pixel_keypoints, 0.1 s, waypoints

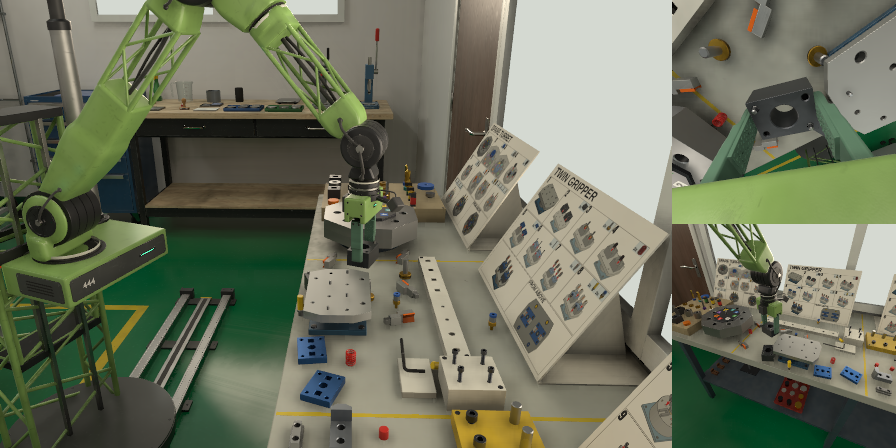R 61 63 1131, 1 94 35, -40 32 -86, 66. Camera 535, 0 -94 -35

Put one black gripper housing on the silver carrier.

R508459420510531425505554421
